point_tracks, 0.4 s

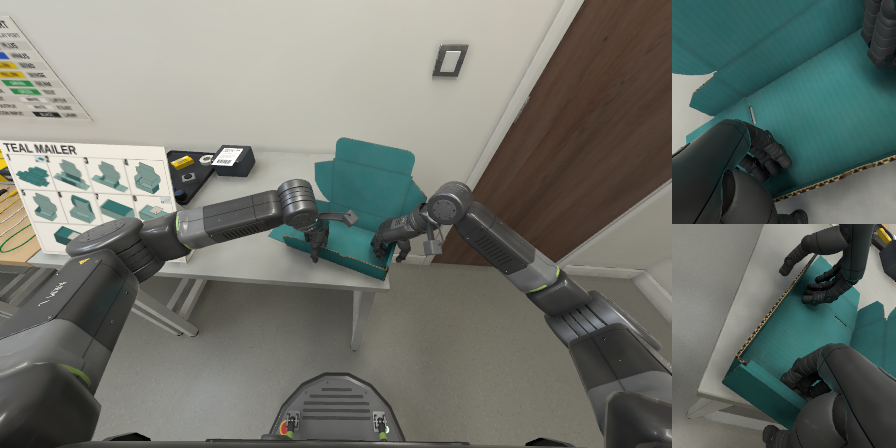R 146 87 603, 13 70 70, -93 -17 34, 29, tips 15 25 125, 21 69 126, 4 69 126, -12 69 122, -27 70 109. L -47 75 614, -6 85 53, -21 51 -83, 44, tips 15 -17 124, 21 -75 125, 4 -77 125, -13 -76 122, -28 -79 109. Base. Camera 1383, 0 -67 -75
0: (391.5, 224.3, 0.518)
1: (398.6, 257.3, 0.595)
2: (380.4, 253.4, 0.611)
3: (0.015, 0.025, 0.125)
4: (0.021, 0.069, 0.126)
5: (0.004, 0.069, 0.126)
6: (-0.012, 0.069, 0.122)
7: (-0.027, 0.070, 0.109)
10: (318.6, 212.1, 0.550)
11: (314.4, 257.7, 0.587)
12: (320.8, 243.5, 0.640)
13: (0.015, -0.017, 0.124)
14: (0.021, -0.075, 0.125)
15: (0.004, -0.077, 0.125)
16: (-0.013, -0.076, 0.122)
17: (-0.028, -0.079, 0.109)
base: (0.000, 0.000, 0.000)

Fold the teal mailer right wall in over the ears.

0: (395.4, 225.0, 0.516)
1: (397.1, 257.6, 0.596)
2: (382.0, 253.1, 0.609)
3: (0.015, 0.029, 0.124)
4: (0.021, 0.067, 0.126)
5: (0.004, 0.064, 0.125)
6: (-0.012, 0.060, 0.122)
7: (-0.028, 0.063, 0.109)
10: (317.3, 202.3, 0.523)
11: (311.8, 252.8, 0.553)
12: (320.3, 235.1, 0.620)
13: (0.015, -0.010, 0.124)
14: (0.021, -0.087, 0.125)
15: (0.004, -0.085, 0.125)
16: (-0.013, -0.085, 0.122)
17: (-0.027, -0.087, 0.109)
